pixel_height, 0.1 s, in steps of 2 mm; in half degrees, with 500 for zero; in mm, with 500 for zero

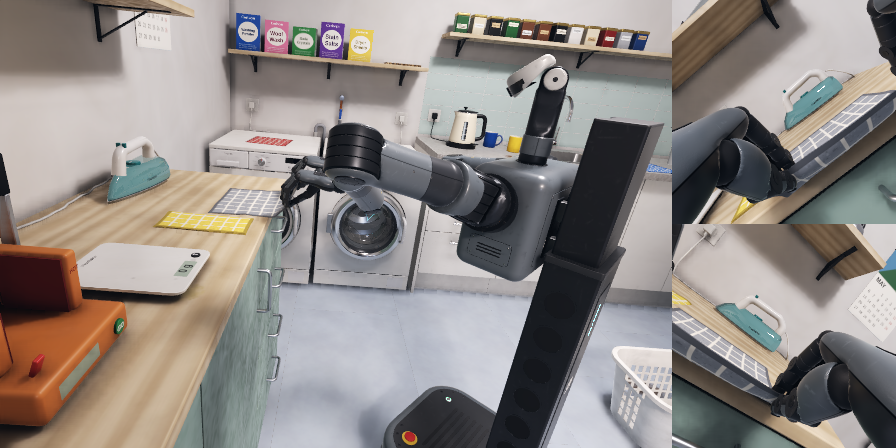R -91 340 1191, -60 80 6, -79 -60 9, 0, tips 16 41 124, 24 56 126, 6 56 125, -13 47 121. L -94 338 1013, -58 81 5, 81 58 -7, 0, tips 16 -42 124, 24 -56 126, 6 -56 126, -13 -48 121. Camera 1282, 3 36 93, 100 -9 0

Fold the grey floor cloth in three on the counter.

R291178478498500481500t503519493i499488496m500494497r500500500 L283195479498500479500t503481493i499513495m500508497r500500500
